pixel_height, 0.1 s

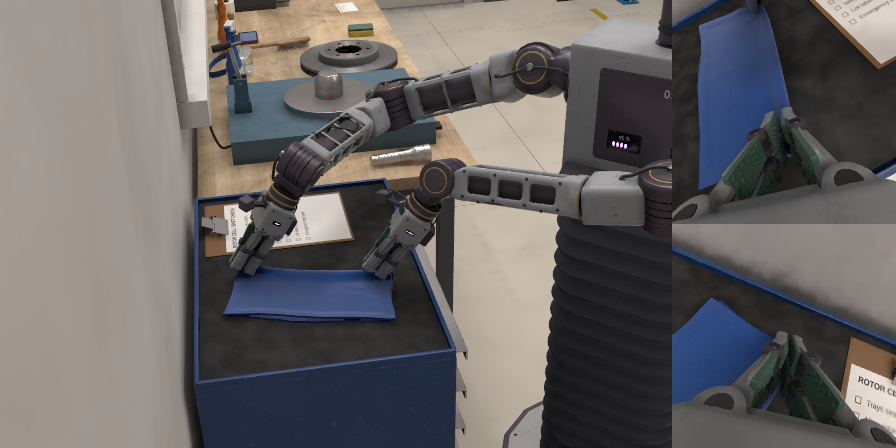R -234 952 1511, -55 82 -16, -25 2 97, 4. L 33 952 1480, -56 83 6, 10 0 99, 6. Camera 993, -3 50 87, 100 5 0

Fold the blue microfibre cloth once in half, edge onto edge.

R244261041500500500515 L377263041500500501511
